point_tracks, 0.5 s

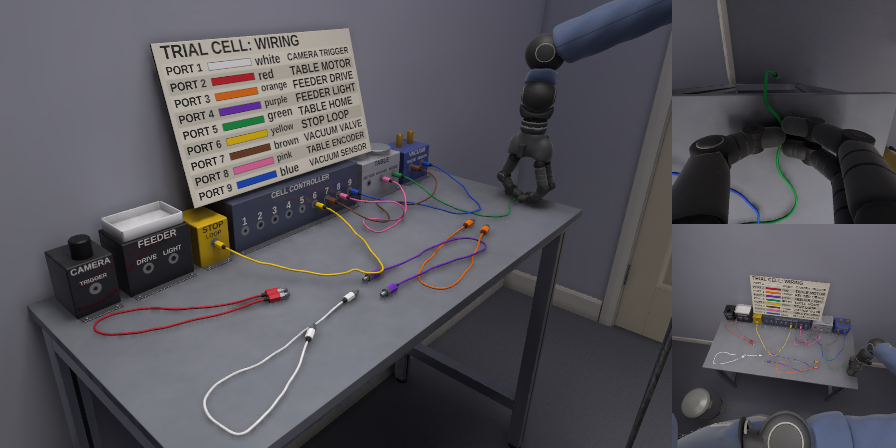R 477 -64 1359, 0 91 42, 68 31 -67, 0, tips 0 -10 160, 15 7 161, -15 8 161. Camera 505, 0 -91 -41
0: (528.3, 153.0, 1.309)
1: (517.6, 197.0, 1.366)
2: (524.7, 199.2, 1.353)
3: (0.000, -0.010, 0.160)
4: (0.015, 0.007, 0.161)
5: (-0.015, 0.008, 0.161)

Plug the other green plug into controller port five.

0: (530.7, 141.7, 1.300)
1: (519.4, 186.3, 1.357)
2: (526.6, 188.5, 1.344)
3: (0.000, -0.003, 0.155)
4: (0.015, 0.001, 0.158)
5: (-0.015, 0.001, 0.158)
